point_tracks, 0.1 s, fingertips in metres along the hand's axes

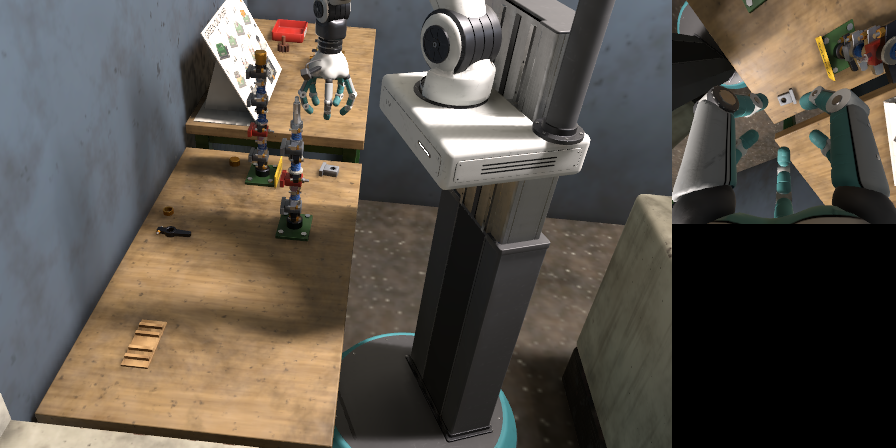R -24 -300 1595, -6 81 59, -4 -59 81, 70, tips 0 -43 146, 41 -13 147, 25 35 147, -25 34 146, -41 -13 147. Base. Camera 937, 6 -80 -60
0: (328.1, 60.6, 1.524)
1: (326.0, 113.5, 1.559)
2: (325.1, 98.2, 1.631)
3 thumb: (0.000, -0.043, 0.146)
4 index: (0.041, -0.013, 0.147)
5 middle: (0.025, 0.035, 0.147)
6 ring: (-0.025, 0.034, 0.146)
7 little: (-0.041, -0.013, 0.147)
base: (0.000, 0.000, 0.000)

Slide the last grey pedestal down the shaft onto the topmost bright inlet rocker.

0: (330.6, 79.6, 1.580)
1: (329.1, 130.4, 1.615)
2: (327.4, 114.6, 1.687)
4 index: (0.041, -0.013, 0.146)
6 ring: (-0.026, 0.035, 0.146)
7 little: (-0.040, -0.013, 0.147)
